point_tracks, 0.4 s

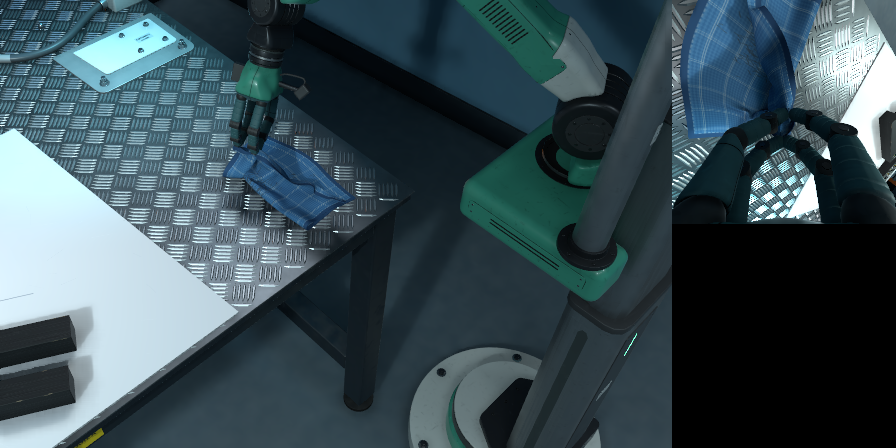R -157 -148 1374, -23 87 44, -27 38 -89, 0, tips 19 -2 147, 18 13 147, -18 4 147, -18 -7 147. Camera 1827, 2 -66 -75
0: (260.5, 77.8, 1.322)
1: (249.8, 139.5, 1.383)
2: (245.7, 142.6, 1.366)
3: (0.019, -0.002, 0.147)
4: (0.018, 0.013, 0.147)
5: (-0.018, 0.004, 0.147)
6: (-0.018, -0.007, 0.147)

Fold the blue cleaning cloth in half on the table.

0: (280.2, 64.6, 1.381)
1: (261.2, 125.4, 1.427)
2: (256.0, 125.9, 1.409)
3: (0.019, 0.004, 0.144)
4: (0.018, 0.003, 0.143)
5: (-0.018, -0.008, 0.142)
6: (-0.018, 0.004, 0.142)
